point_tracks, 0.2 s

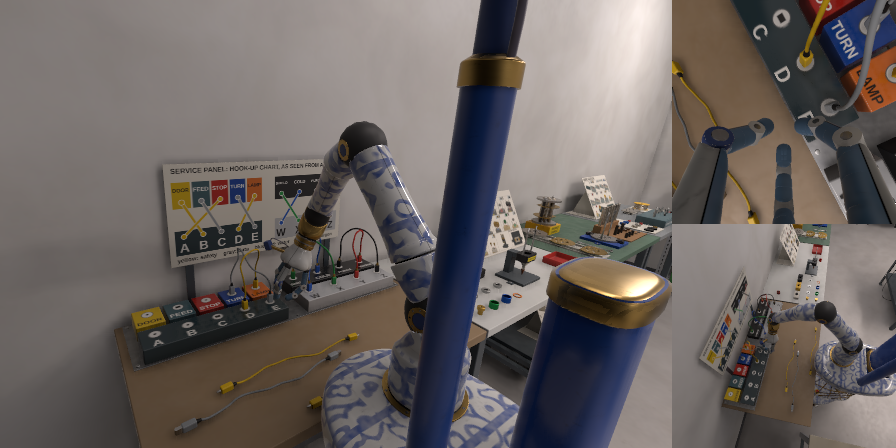R -156 196 1017, -42 90 12, 32 3 95, 27, tips 0 -21 147, 19 11 147, -19 11 146. Base. Camera 611, 6 -95 -30
0: (297.6, 254.4, 1.003)
1: (276.3, 293.2, 0.995)
2: (284.1, 290.6, 1.039)
3: (0.000, -0.021, 0.147)
4: (0.019, 0.011, 0.147)
5: (-0.019, 0.011, 0.146)
base: (0.000, 0.000, 0.000)

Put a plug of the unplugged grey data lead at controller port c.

0: (297.6, 254.4, 1.002)
1: (276.3, 293.2, 0.994)
2: (284.1, 290.6, 1.039)
5: (-0.019, 0.011, 0.147)
base: (-0.005, 0.043, -0.002)
